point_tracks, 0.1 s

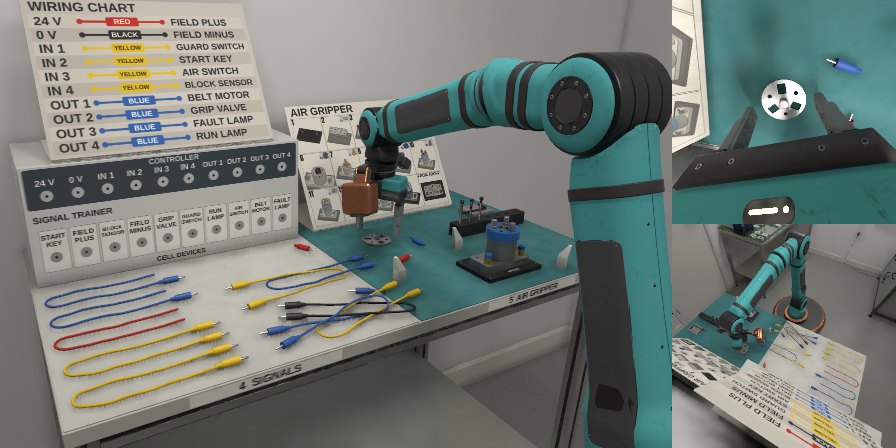R 93 7 1275, -2 94 35, 87 19 -45, 80. Base. Camera 485, 2 -94 -35
0: (379.4, 174.0, 1.233)
1: (356.7, 221.9, 1.298)
2: (397.6, 230.5, 1.253)
base: (0.000, 0.000, 0.000)

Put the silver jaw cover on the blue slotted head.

0: (379.0, 181.8, 1.239)
1: (356.5, 229.2, 1.304)
2: (397.2, 238.0, 1.259)
